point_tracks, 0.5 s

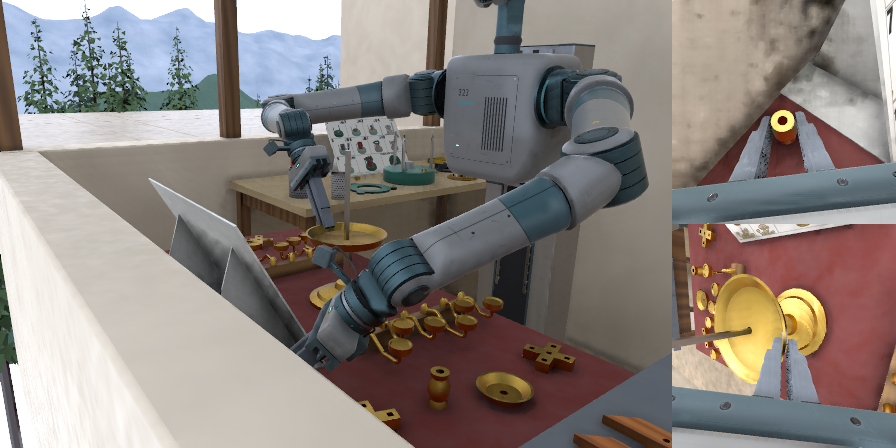R -20 1 1180, 31 90 -30, -41 41 81, 7. L -98 230 761, -71 64 29, 16 -26 95, 32. Base. Camera 463, 1 -96 -26
0: (310.1, 176.1, 1.216)
1: (328.3, 221.0, 1.169)
2: (323.5, 226.0, 1.191)
10: (325.7, 334.7, 0.726)
11: (271.7, 373.8, 0.786)
12: (261.5, 393.6, 0.736)
base: (0.000, 0.000, 0.000)

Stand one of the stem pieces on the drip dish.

0: (310.1, 212.5, 1.239)
1: (327.5, 258.3, 1.194)
2: (324.0, 261.5, 1.210)
10: (327.9, 304.1, 0.717)
11: (270.4, 351.2, 0.762)
12: (266.3, 358.3, 0.743)
